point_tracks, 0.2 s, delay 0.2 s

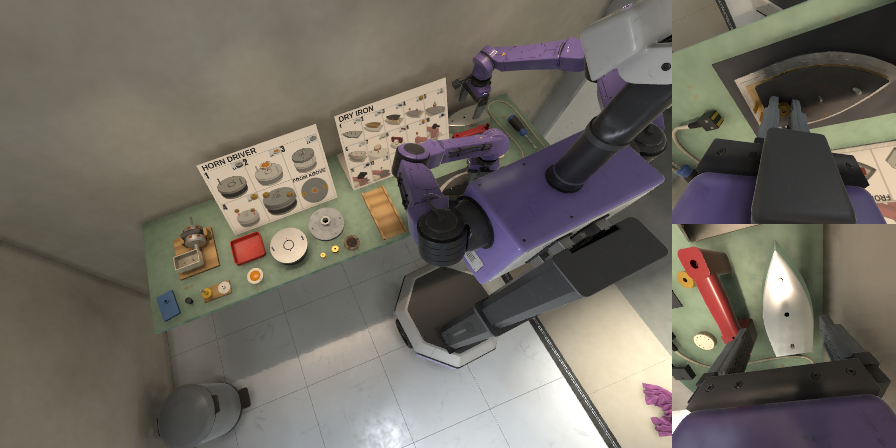R 529 -465 1286, 9 42 90, -35 -83 43, 94. L 521 -169 1221, 9 42 90, -99 -6 12, 17. Base. Camera 1108, -9 -42 -90
0: (478.0, 81.0, 1.178)
1: (476.3, 115.7, 1.262)
2: (461.1, 96.1, 1.310)
10: (483.9, 158.8, 1.113)
11: (468.3, 177.8, 1.223)
12: (478.6, 178.2, 1.219)
base: (0.000, 0.000, 0.000)

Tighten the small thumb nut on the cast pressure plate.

0: (478.0, 81.0, 1.178)
1: (476.3, 115.7, 1.262)
2: (461.2, 96.2, 1.310)
10: (483.8, 159.0, 1.114)
11: (469.4, 176.9, 1.226)
12: (477.4, 179.4, 1.218)
